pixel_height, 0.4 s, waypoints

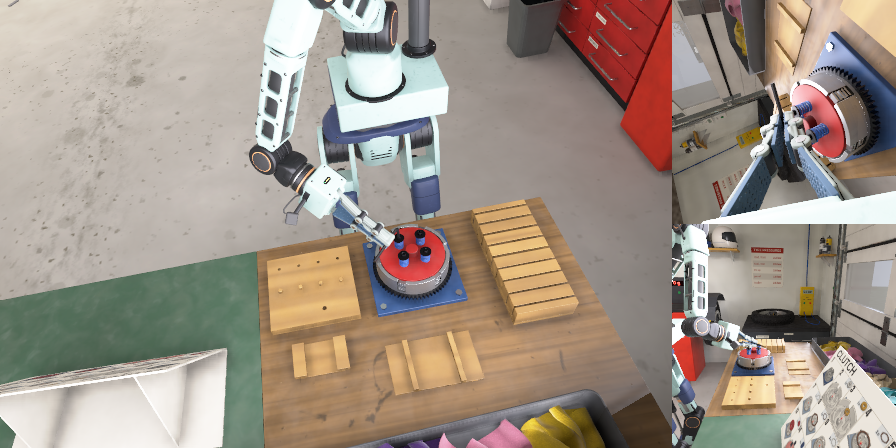R -6 759 567, 75 44 -50, -36 90 25, 4. Base. Camera 903, -10 77 62, 99 13 0

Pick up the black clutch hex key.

R381236144500504501496 B500500500
